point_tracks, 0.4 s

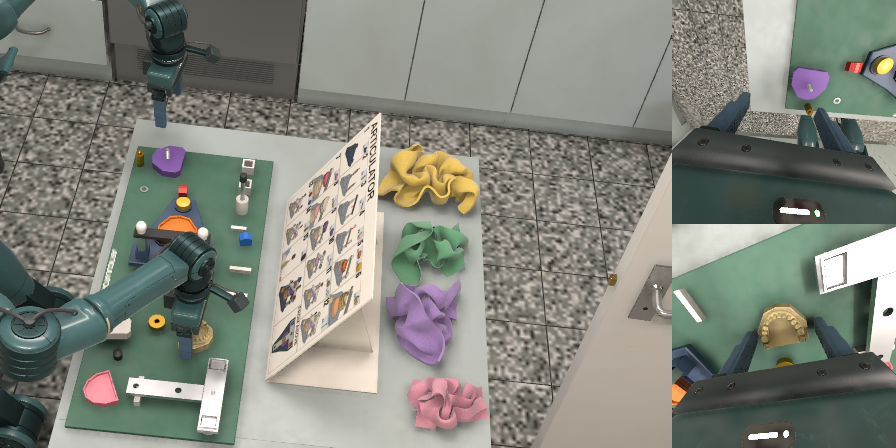R -249 187 1829, -10 65 75, -13 74 -66, 80. L -326 -233 2063, -10 66 75, -19 72 -66, 90. Base. Camera 1543, 10 -66 -75
0: (191.0, 288.7, 1.739)
1: (197.5, 308.0, 1.862)
2: (184.6, 354.7, 1.796)
10: (166.6, 55.9, 1.973)
11: (159.2, 122.1, 2.027)
12: (176.0, 85.7, 2.099)
base: (0.000, 0.000, 0.000)

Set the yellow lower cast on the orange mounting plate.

0: (191.0, 288.6, 1.739)
1: (195.1, 316.6, 1.849)
2: (187.1, 345.4, 1.809)
10: (166.6, 55.8, 1.973)
11: (159.2, 122.1, 2.027)
12: (176.0, 85.6, 2.099)
